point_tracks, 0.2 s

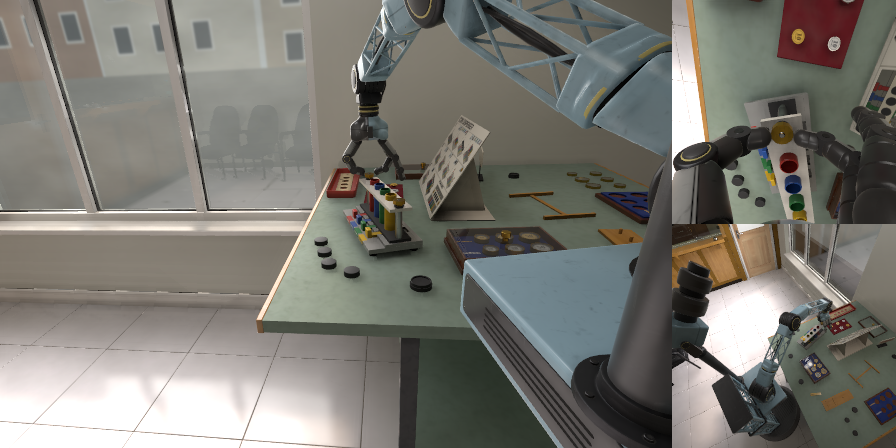R 106 -157 1173, 5 93 37, 100 -4 -4, 27, tips 0 -28 158, 30 96 175, 0 23 161, -30 95 176. Base. Camera 441, -5 -93 -38
0: (368.2, 133.7, 1.128)
1: (361.4, 173.0, 1.174)
2: (376.6, 172.3, 1.172)
3: (0.000, -0.028, 0.158)
4: (0.030, 0.096, 0.175)
5: (0.000, 0.023, 0.161)
6: (-0.030, 0.095, 0.176)
base: (0.000, 0.000, 0.000)

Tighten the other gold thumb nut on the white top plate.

0: (368.5, 133.5, 1.128)
1: (361.5, 173.6, 1.166)
2: (376.5, 171.4, 1.182)
3: (0.000, -0.029, 0.158)
4: (0.030, 0.116, 0.164)
5: (0.000, 0.025, 0.161)
6: (-0.030, 0.115, 0.164)
